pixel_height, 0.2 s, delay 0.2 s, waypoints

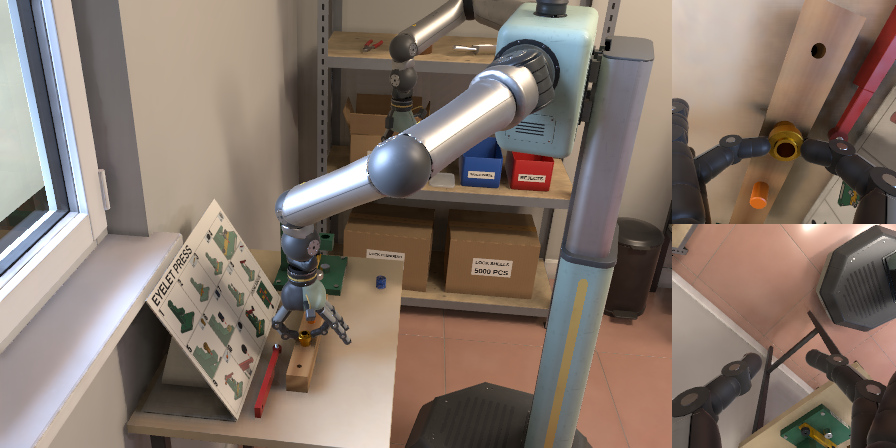R 193 741 1827, 1 100 0, 68 0 -74, 39, tips 0 -29 145, 23 102 129, 0 27 147, -23 102 129. L -52 886 1164, 3 100 0, -99 3 -14, 23, tips 0 23 129, 23 -86 142, 0 -18 130, -23 -88 140. Base. Camera 944, 1 47 88, 100 -1 0

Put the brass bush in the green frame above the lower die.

R398156203500500499501t500500500i500500500m500500500r500500500 L305327084500500500486t500493497i500503502m500511494r500506503 B500500500
